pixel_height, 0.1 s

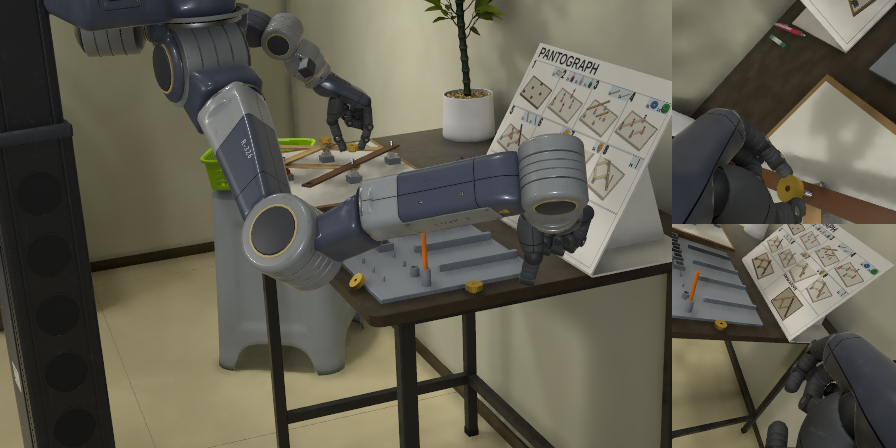R 203 495 1233, -8 95 30, 33 -26 91, 16, tips 18 25 107, 17 68 108, 6 43 74, -10 40 66, -22 39 60. L -2 540 2014, 0 100 2, -99 0 -16, 10, tips 14 -29 125, 15 -63 126, 7 -45 63, -10 -42 56, -22 -42 51. Base. Camera 629, -2 33 94, 100 6 0

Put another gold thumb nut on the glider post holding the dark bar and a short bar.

R532267134500500500501t500500500i500500500m500500500r500500499l500501500 L351144085500500500490t501484496i502515495m500500500r500500500l500500500 B500500500
